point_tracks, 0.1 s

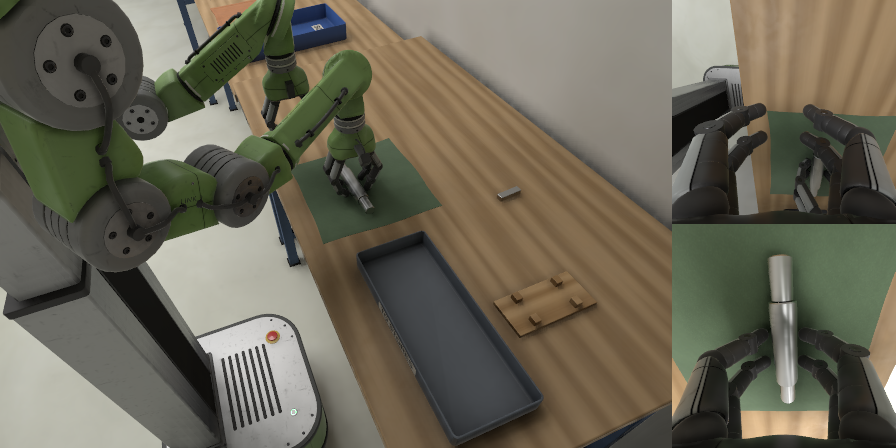R 38 -89 928, 8 68 73, -94 30 -18, 33, tips 18 -25 147, 18 24 146, -18 24 147, -18 -24 147. L -97 -215 964, 7 68 73, 93 -30 19, 40, tips 18 28 147, 18 -28 146, -18 -28 146, -18 28 146. Base. Camera 1498, -8 -68 -73
0: (349.6, 136.7, 0.840)
1: (363.7, 178.7, 0.932)
2: (341.3, 185.6, 0.923)
3: (0.018, -0.025, 0.147)
4: (0.018, 0.024, 0.146)
5: (-0.018, 0.024, 0.147)
6: (-0.018, -0.024, 0.147)
10: (283.6, 79.0, 0.877)
11: (304.8, 124.7, 0.970)
12: (279.4, 131.6, 0.959)
13: (0.018, 0.028, 0.147)
14: (0.018, -0.028, 0.146)
15: (-0.018, -0.028, 0.146)
16: (-0.018, 0.028, 0.146)
base: (0.000, 0.000, 0.000)

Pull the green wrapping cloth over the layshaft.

0: (349.7, 136.0, 0.838)
1: (364.0, 178.0, 0.931)
2: (341.1, 185.1, 0.922)
4: (0.018, 0.025, 0.146)
5: (-0.018, 0.025, 0.147)
6: (-0.018, -0.025, 0.147)
10: (283.6, 79.1, 0.876)
11: (304.8, 124.7, 0.969)
12: (279.4, 131.7, 0.958)
14: (0.018, -0.028, 0.147)
15: (-0.018, -0.028, 0.147)
16: (-0.018, 0.028, 0.147)
